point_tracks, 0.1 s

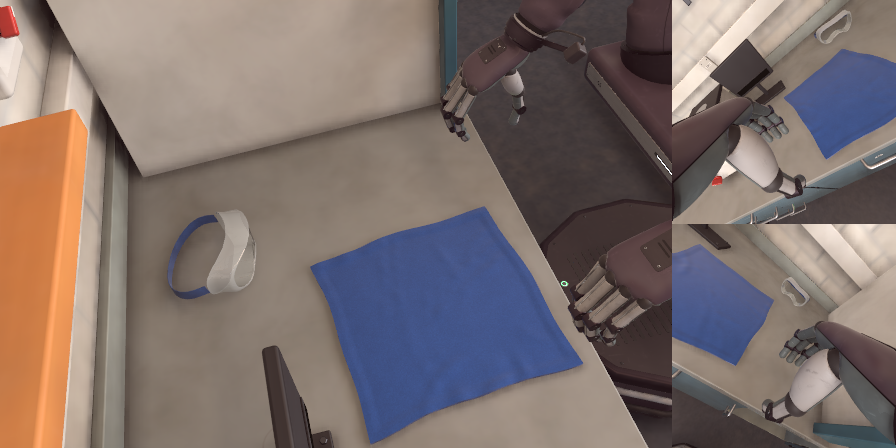R 255 -164 1049, 15 63 76, -96 27 -3, 70, tips 15 1 139, 21 85 141, 4 85 141, -12 86 136, -27 86 121. L 343 98 753, 15 63 76, 96 -27 3, 69, tips 15 -1 140, 21 -85 141, 4 -85 141, -12 -86 136, -28 -86 121. Camera 865, -14 -63 -76
0: (491.4, 64.7, 0.957)
1: (514.4, 116.9, 1.050)
2: (462.8, 131.1, 1.047)
3: (0.015, 0.001, 0.139)
4: (0.021, 0.085, 0.141)
5: (0.004, 0.085, 0.141)
6: (-0.012, 0.086, 0.136)
7: (-0.027, 0.086, 0.121)
10: (646.2, 244.2, 0.661)
11: (658.6, 294.9, 0.754)
12: (587.8, 315.0, 0.751)
13: (0.015, -0.001, 0.140)
14: (0.021, -0.085, 0.141)
15: (0.004, -0.085, 0.141)
16: (-0.012, -0.086, 0.136)
17: (-0.028, -0.086, 0.121)

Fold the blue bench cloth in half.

0: (485.9, 88.9, 0.958)
1: (505.5, 140.1, 1.052)
2: (460.6, 152.8, 1.048)
3: (0.015, 0.006, 0.139)
4: (0.021, 0.083, 0.141)
5: (0.004, 0.082, 0.141)
6: (-0.012, 0.080, 0.136)
7: (-0.027, 0.083, 0.121)
10: (620.2, 259.0, 0.696)
11: (630.8, 307.0, 0.789)
12: (570.5, 324.9, 0.786)
13: (0.015, -0.004, 0.140)
14: (0.021, -0.084, 0.141)
15: (0.004, -0.084, 0.141)
16: (-0.012, -0.080, 0.136)
17: (-0.028, -0.083, 0.121)
